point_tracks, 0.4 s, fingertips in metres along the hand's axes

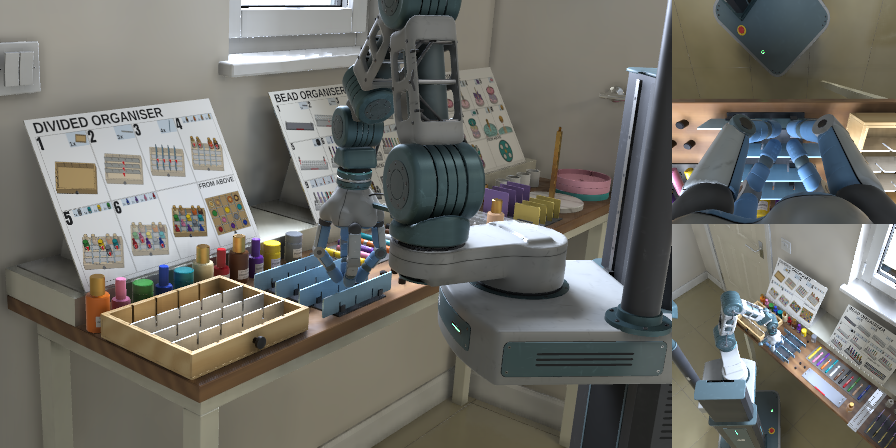R 21 87 1537, -6 96 29, -99 -2 -12, 17, tips 0 -18 157, 19 0 158, 0 18 157, -18 0 157. Base. Camera 589, 5 -96 -29
0: (351.3, 206.6, 1.503)
1: (357.8, 272.6, 1.539)
2: (336.6, 272.3, 1.535)
3 thumb: (0.000, -0.018, 0.157)
4 index: (0.019, 0.000, 0.158)
5 middle: (0.000, 0.018, 0.157)
6 ring: (-0.018, 0.000, 0.157)
base: (0.000, 0.000, 0.000)

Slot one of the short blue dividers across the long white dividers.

0: (356.1, 206.7, 1.512)
1: (362.4, 272.3, 1.549)
2: (341.4, 272.0, 1.544)
4 index: (0.018, 0.000, 0.158)
